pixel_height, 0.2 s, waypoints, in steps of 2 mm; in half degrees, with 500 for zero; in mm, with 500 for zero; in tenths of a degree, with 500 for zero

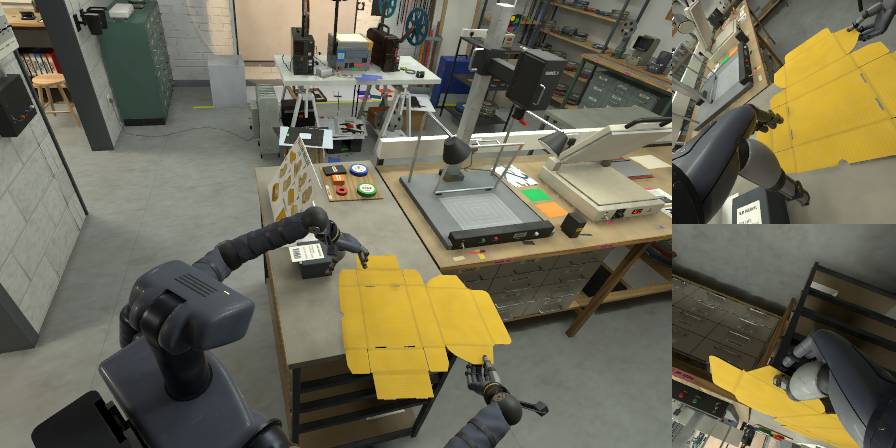R 527 998 608, 14 0 99, 0 100 0, 0, tips 15 40 124, 21 52 126, 4 52 125, -12 51 122, -28 50 109. L 95 818 794, 0 100 0, -95 0 -32, 96, tips 15 12 123, 21 -106 124, 4 -106 125, -13 -107 122, -28 -104 102. Base. Camera 1860, 5 63 77, 100 -8 0

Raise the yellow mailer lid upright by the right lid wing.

R484360431500495500500t505541474i498473485m501490495r501495498l501498499
